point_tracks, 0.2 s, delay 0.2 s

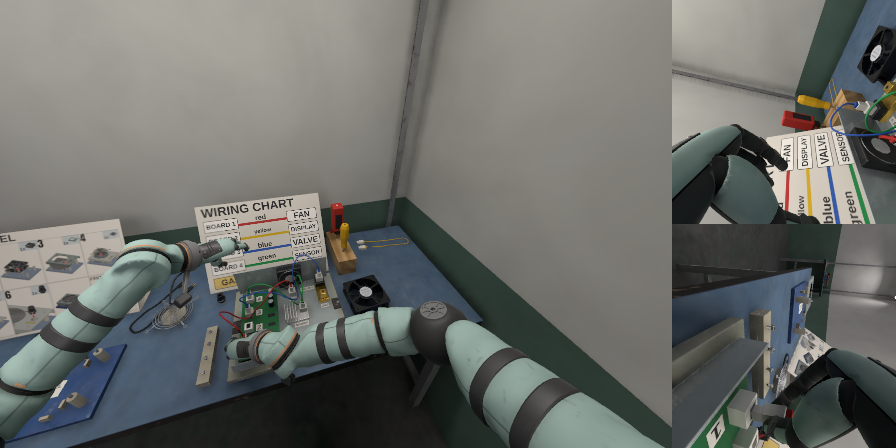R -237 298 577, -28 15 95, -95 10 -29, 1, tips 11 28 104, 14 46 105, 6 38 53. L -262 83 583, -4 32 95, -78 58 -23, 33, tips 13 -8 104, 13 -71 105, 5 -37 62. Base. Camera 642, 0 -82 -57
0: (236.5, 358.3, 0.463)
1: (247.5, 337.6, 0.580)
2: (238.7, 339.6, 0.574)
3: (0.011, 0.028, 0.104)
4: (0.014, 0.046, 0.105)
5: (0.006, 0.038, 0.053)
10: (212.1, 244.3, 0.469)
11: (225.0, 261.4, 0.577)
12: (243.2, 248.8, 0.589)
13: (0.013, -0.008, 0.104)
14: (0.013, -0.071, 0.105)
15: (0.005, -0.037, 0.062)
base: (0.000, 0.000, 0.000)

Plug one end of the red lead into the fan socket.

0: (236.6, 359.1, 0.466)
1: (247.3, 338.4, 0.583)
2: (239.0, 340.4, 0.577)
3: (0.016, 0.053, 0.093)
4: (0.019, 0.020, 0.091)
10: (212.1, 244.3, 0.470)
11: (224.9, 261.4, 0.577)
12: (243.1, 248.8, 0.589)
